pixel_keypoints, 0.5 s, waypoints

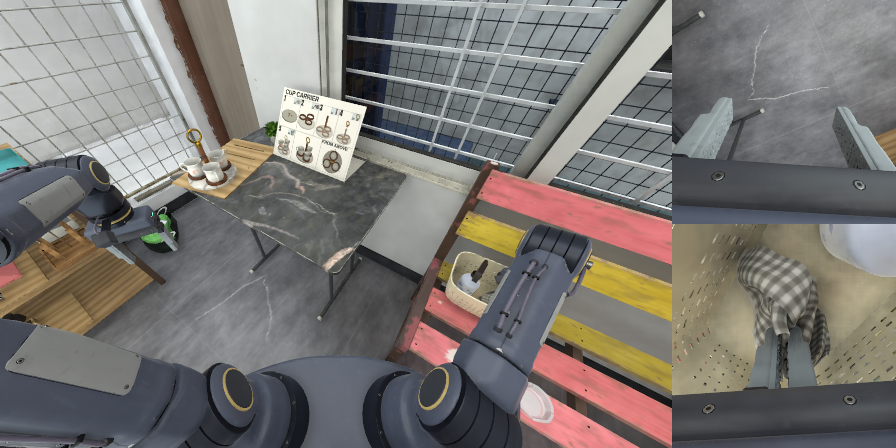R 615 270 835, 0 67 74, -17 -73 66, 5. L -457 68 557, 0 67 74, -91 31 -28, 84. Base. Head 0 48. Camera 898, 0 -67 -75

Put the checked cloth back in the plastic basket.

R675592541658616542655611532 L282490500293551500340529500 B500500500 E501500
